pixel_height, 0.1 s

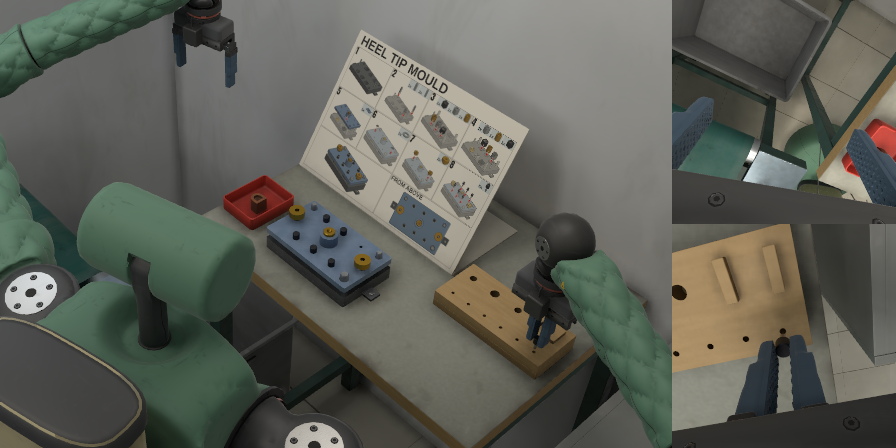R 402 1207 1111, 0 100 0, 69 0 -72, 12. L -192 1099 1682, 0 100 0, 84 0 -54, 110. Camera 1283, 4 66 75, 100 -6 0

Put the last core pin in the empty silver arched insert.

R534320102500500500488 L205069183500500500500
